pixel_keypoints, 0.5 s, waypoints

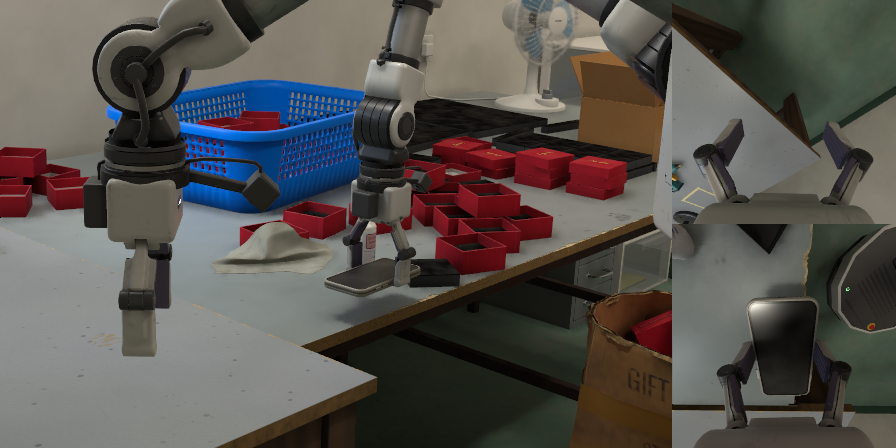R 60 70 1554, -3 96 27, 78 20 -60, 72. L -155 87 893, -3 96 27, 4 27 -96, 96. Camera 1297, 3 -96 -28

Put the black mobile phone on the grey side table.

R488464439463582439509603441 L308450498301701498320623498
